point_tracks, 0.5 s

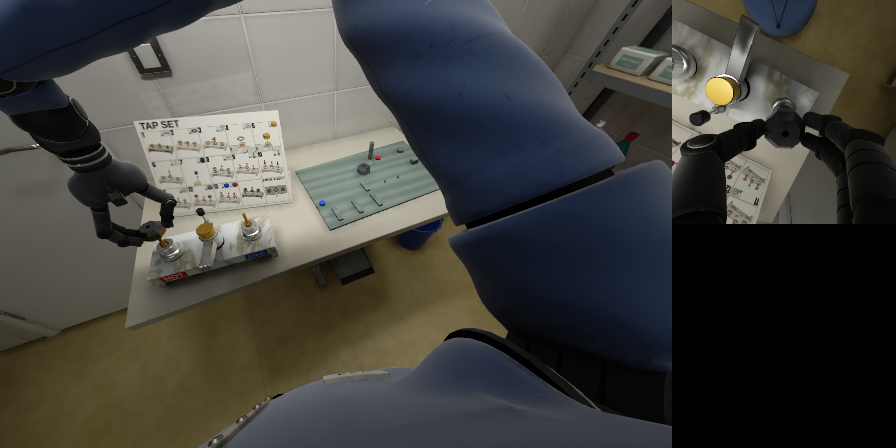R -439 10 545, -2 67 74, -76 47 -45, 45, tips 0 -34 176, 15 34 178, -15 33 178. Base. Camera 591, 0 -64 -77
0: (114.1, 187.4, 0.455)
1: (164.0, 220.7, 0.559)
2: (133.2, 234.0, 0.530)
3: (0.000, -0.034, 0.176)
4: (0.015, 0.034, 0.178)
5: (-0.015, 0.033, 0.178)
base: (0.000, 0.000, 0.000)

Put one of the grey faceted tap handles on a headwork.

0: (119.0, 192.6, 0.466)
1: (164.0, 225.7, 0.566)
2: (140.6, 236.0, 0.544)
3: (0.000, -0.020, 0.173)
4: (0.015, 0.022, 0.175)
5: (-0.015, 0.022, 0.175)
